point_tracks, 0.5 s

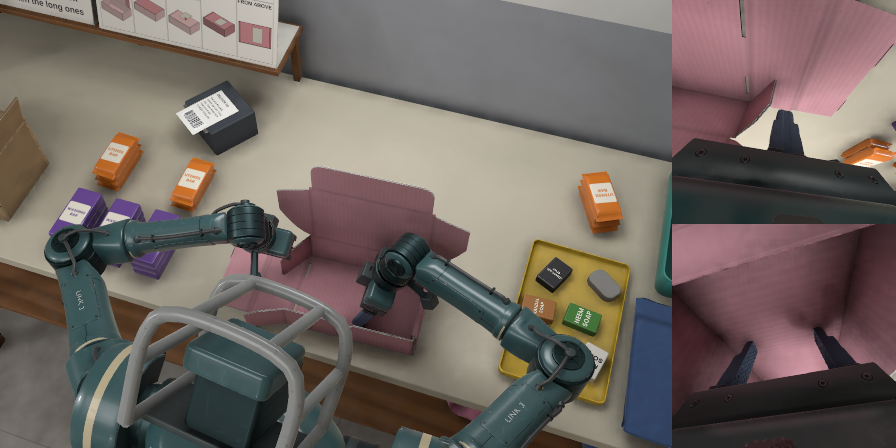R 56 145 1454, -30 44 84, -29 80 -53, 80. L -119 48 1473, 15 22 97, -95 -23 20, 0. Base. Camera 1305, -3 -56 -83
0: (387.4, 275.1, 1.352)
1: (371.6, 277.6, 1.480)
2: (357.2, 322.2, 1.427)
10: (258.1, 235.3, 1.357)
11: (268.4, 246.7, 1.475)
12: (278.1, 249.2, 1.471)
base: (0.000, 0.000, 0.000)

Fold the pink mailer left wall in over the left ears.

0: (386.9, 278.1, 1.362)
1: (371.4, 280.6, 1.490)
2: (357.4, 325.1, 1.437)
10: (283.0, 248.8, 1.372)
11: (303.7, 270.0, 1.479)
12: (313.0, 271.0, 1.471)
